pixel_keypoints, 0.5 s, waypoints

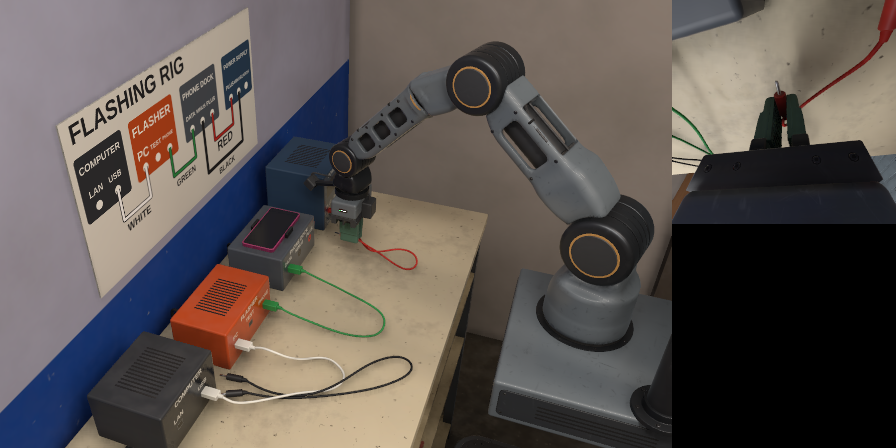R 32 20 1408, 0 82 57, 38 -52 76, 10. Base. Camera 871, 0 -82 -57

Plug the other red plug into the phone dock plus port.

R493448495491525498495517492 B500500500
